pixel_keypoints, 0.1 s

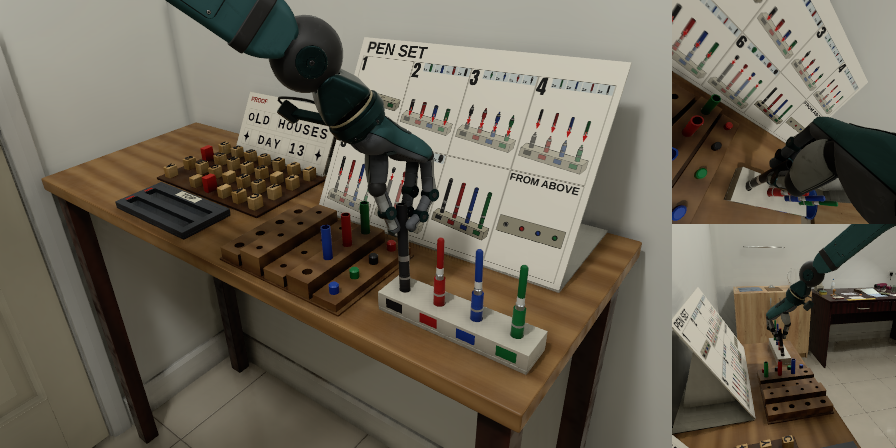R 83 -4 699, 10 95 29, 88 -22 41, 3, tips 16 33 125, 24 51 126, 6 52 124. Camera 1257, -7 -87 -48

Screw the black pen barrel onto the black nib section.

R559349501559496503572491500t501514496i497491496m500498498
